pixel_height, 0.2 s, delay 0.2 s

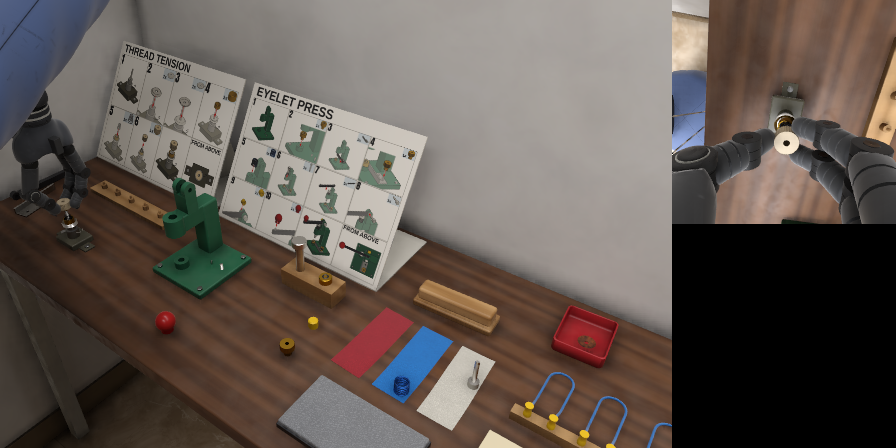R -552 662 996, 0 100 0, 51 0 86, 14, tips 0 -20 176, 15 17 179, -15 17 178. Base. Camera 763, 0 58 81, 100 0 0

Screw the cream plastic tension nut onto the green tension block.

R062202098500500500486t500506498i500493498m500496499 B500500500
